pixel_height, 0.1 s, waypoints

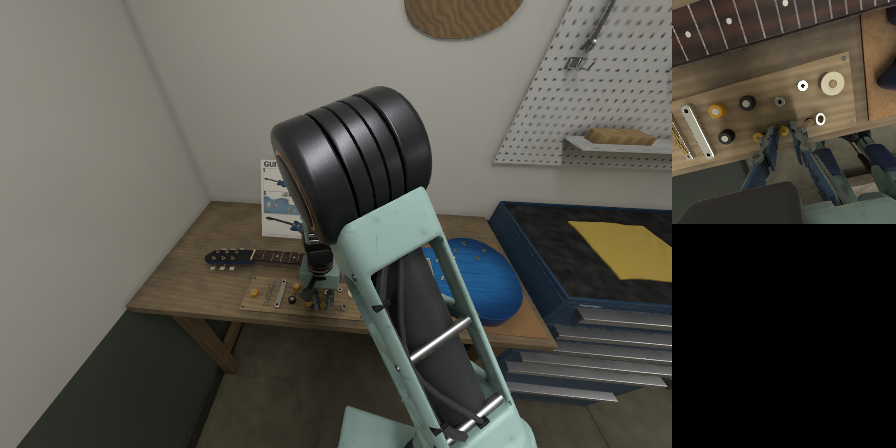R -39 648 370, 0 100 0, 100 0 -9, 23. Base. Head 15 42. Camera 688, 0 67 74, 100 0 0

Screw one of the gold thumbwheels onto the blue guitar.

R322302039499501500491 B500500500 E498500
